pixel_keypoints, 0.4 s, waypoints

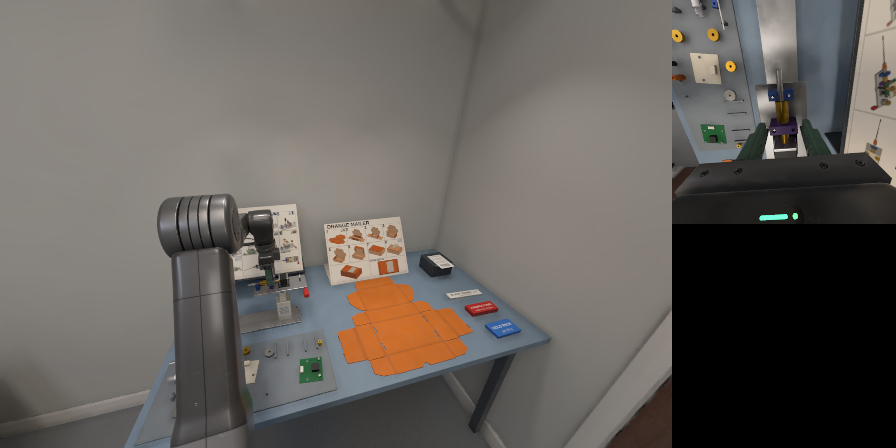R -244 197 824, 0 92 40, -26 -39 88, 50. Camera 707, 0 -92 -40

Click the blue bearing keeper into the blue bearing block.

R426519473431572474431556476
